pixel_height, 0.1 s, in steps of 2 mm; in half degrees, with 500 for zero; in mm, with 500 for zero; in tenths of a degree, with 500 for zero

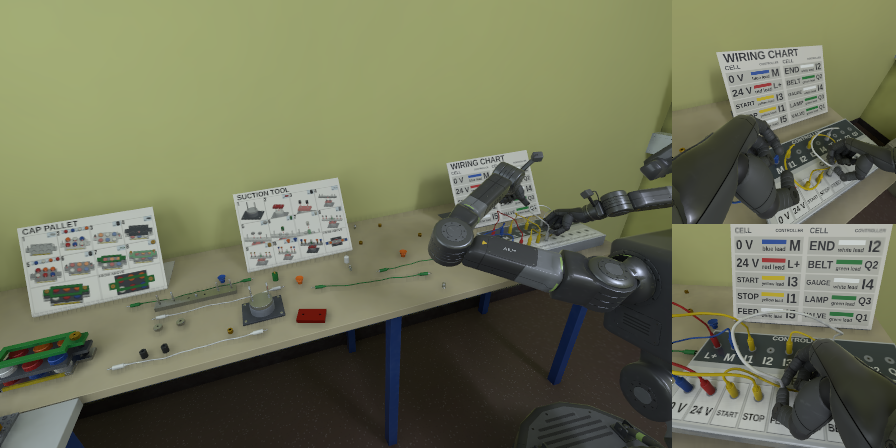R 742 639 1066, -58 81 -6, -11 0 99, 0, tips 18 36 106, 19 55 109, 6 44 74, -10 41 66, -21 39 60. L 596 483 1020, 64 76 7, 11 0 -99, 12, tips 17 -28 107, 17 -66 108, 6 -44 74, -10 -41 66, -21 -39 59. Base. Camera 1496, -3 46 89, 100 6 0

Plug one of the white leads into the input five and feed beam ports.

R546233426500500500501t500501500i500497500m500500500l500500500 L520201506500500500499t500500500i499500500m500500500l500500500 B500500500
